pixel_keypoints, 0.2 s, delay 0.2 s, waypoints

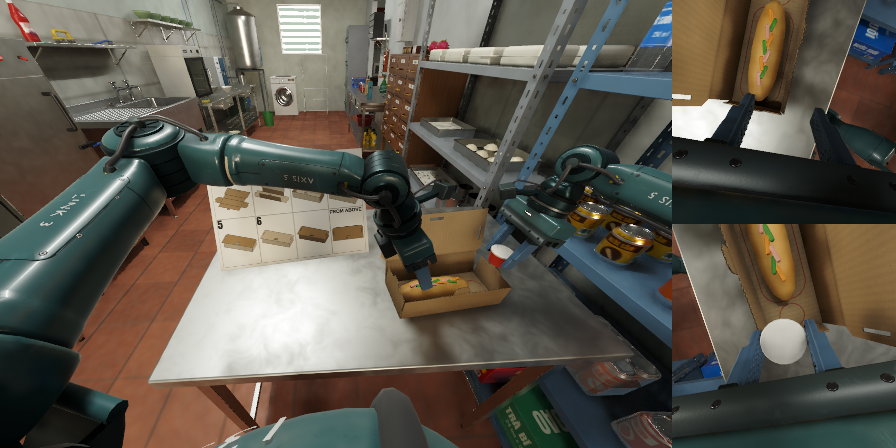R 360 67 490, -26 78 56, -8 -60 80, 44. L 152 84 422, 42 68 60, 17 59 -79, 62. Base. Camera 1297, 0 -80 -60

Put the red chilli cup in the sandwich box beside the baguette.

R701481513669562514651535502 L563500501589591499570542500 B500500500
